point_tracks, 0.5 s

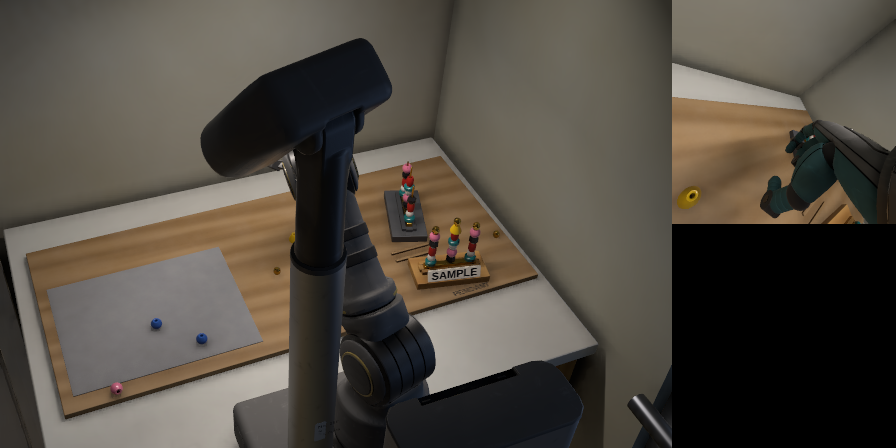R -8 -40 1646, -4 75 66, 56 -53 63, 23, tips 14 15 91, 13 64 92, 5 37 62. Base. Camera 1160, 5 -74 -67
0: (333.1, 151.2, 1.566)
1: (324.5, 208.0, 1.632)
2: (337.4, 196.2, 1.659)
3: (0.014, 0.015, 0.091)
4: (0.013, 0.064, 0.092)
5: (0.005, 0.037, 0.062)
base: (0.000, 0.000, 0.000)

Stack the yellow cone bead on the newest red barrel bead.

0: (294.8, 181.5, 1.581)
1: (289.1, 237.1, 1.645)
2: (298.1, 223.3, 1.676)
3: (0.013, 0.015, 0.090)
4: (0.013, 0.065, 0.091)
